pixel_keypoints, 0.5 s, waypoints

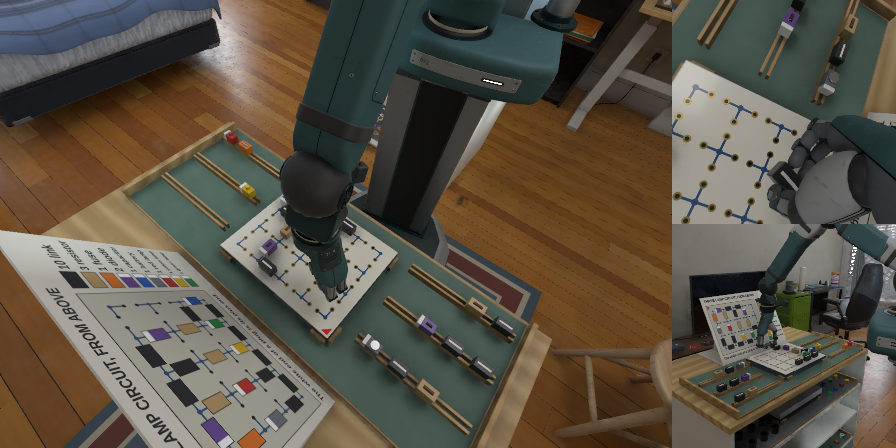R -39 56 557, -36 1 93, 39 91 14, 11, tips 18 51 119, 23 77 99, 5 78 105. Base. Camera 599, 5 -56 -83

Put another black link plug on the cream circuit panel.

R484533529450529509457543509t501509495i500498500m500498500 B500500500
